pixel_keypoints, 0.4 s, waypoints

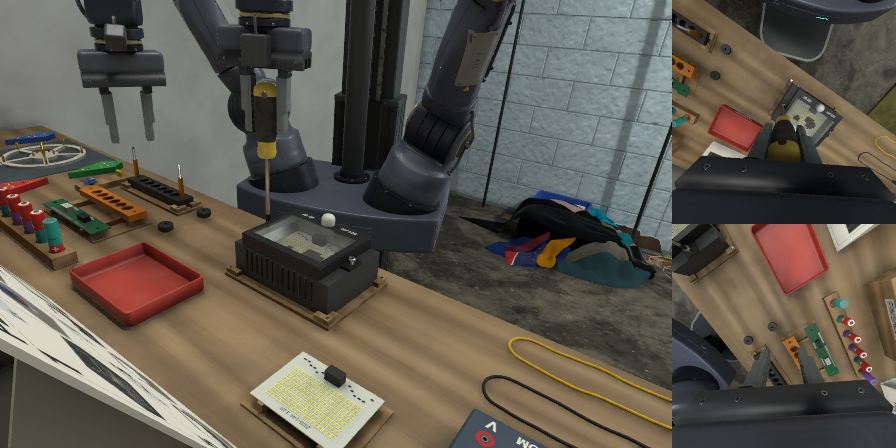R -318 -141 699, -5 90 42, -89 16 -43, 39. L -94 -138 612, -5 90 43, 98 12 -15, 33. Base. Camera 1163, 5 -90 -43

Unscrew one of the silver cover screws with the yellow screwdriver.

R285241500 L427209502435351517422353487 B500500500
